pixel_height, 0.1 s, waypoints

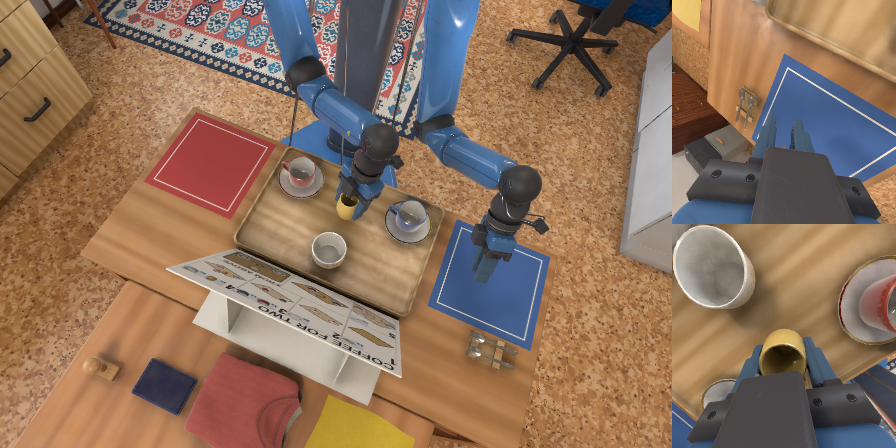R 95 877 455, -18 97 -14, -62 -1 78, 54. L 379 837 279, -8 86 -50, 13 50 86, 24. Base. Camera 926, 6 91 42, 100 -7 0

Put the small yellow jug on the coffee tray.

R348205046500500500490 L479271090500501500500 B500499500
